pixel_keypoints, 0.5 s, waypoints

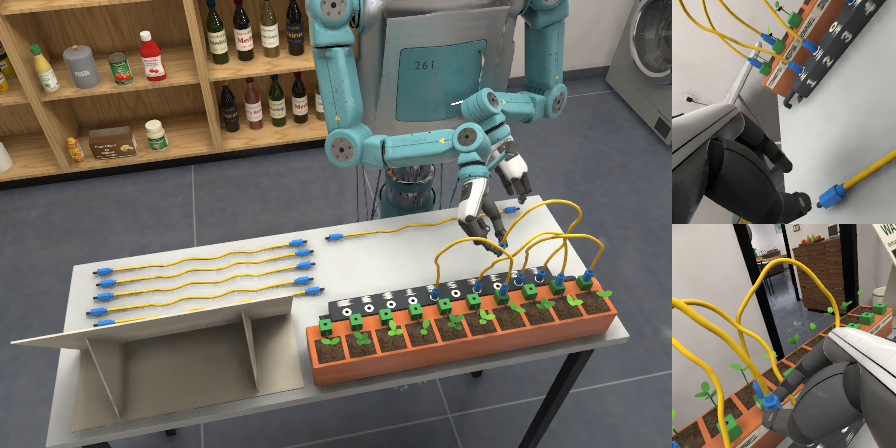R 317 42 1117, 56 83 -1, -74 50 -45, 2, tips 14 34 124, 16 58 125, 6 45 63. L 420 -68 1335, 35 69 64, -37 -53 77, 15, tips 15 -26 124, 15 -67 126, 6 -44 74. Base. Camera 987, -1 -69 -72

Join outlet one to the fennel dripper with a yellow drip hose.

R628456498664529497659536499t502517494i503483493m500500500 L652414510669449511676467509t500500500i500500500m500500499
